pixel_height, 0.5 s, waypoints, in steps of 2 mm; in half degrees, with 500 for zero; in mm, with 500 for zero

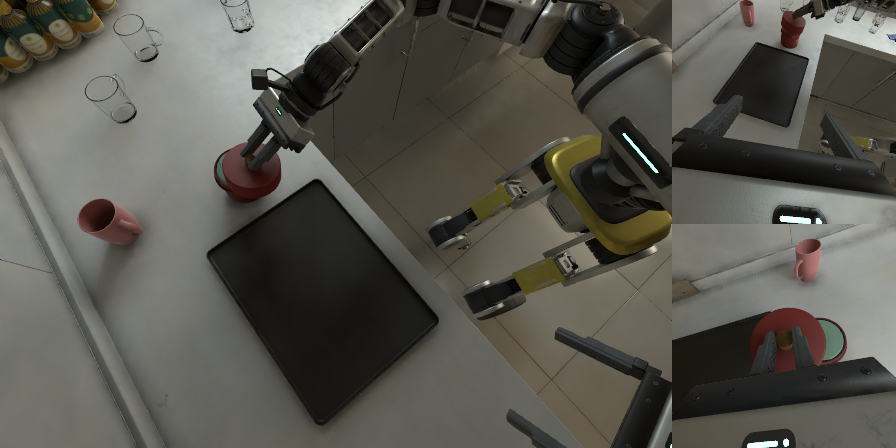R -161 533 334, -69 57 -45, -55 0 84, 22. L 243 427 -33, -64 55 53, 67 7 74, 110. Camera 1505, 0 94 35, 100 1 0

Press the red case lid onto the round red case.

R243150486500503501490 L543377539
